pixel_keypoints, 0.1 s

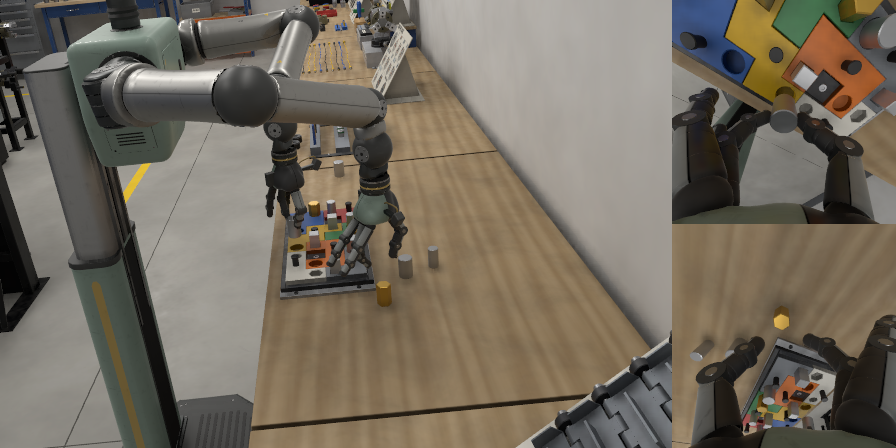R 90 65 1383, 9 90 43, -86 29 -42, 44, tips 0 -32 145, 23 100 132, 0 30 146, -23 102 129. L -104 -12 1618, 9 90 43, 53 32 -79, 25, tips 0 22 144, 23 -79 145, 0 -21 146, -23 -78 145. Base. Camera 772, -9 -90 -42

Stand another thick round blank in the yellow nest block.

R539467500556538501529553499t500500500i500503497m500500500r500500500 L451432504460504507454498500t500480492i500500500m500531486r500500500 B500500500
